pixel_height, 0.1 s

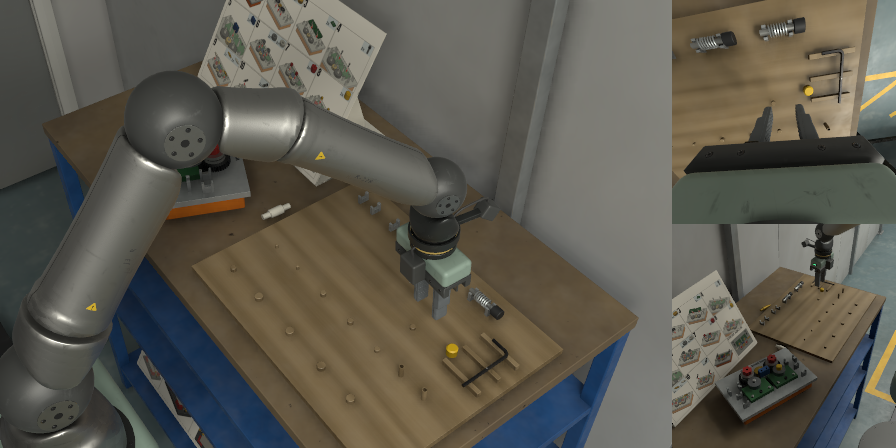R 140 950 794, 5 100 0, 55 -3 -84, 32. Base. Camera 1040, 0 71 71, 100 0 0

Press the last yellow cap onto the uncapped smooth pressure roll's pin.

R450316085500494504500
